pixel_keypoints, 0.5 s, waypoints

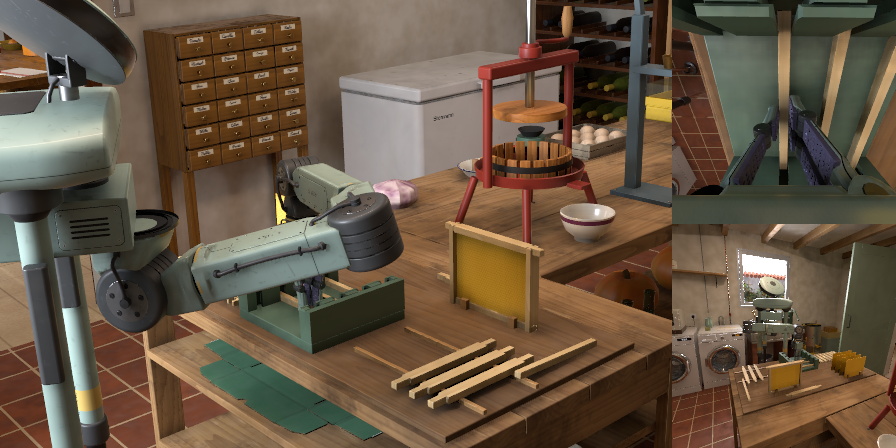R -52 147 1835, 5 95 31, 78 -23 58, 11. Base. Camera 1583, -5 -95 -31

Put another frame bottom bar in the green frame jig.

R468526500462620498481610502 B500500500
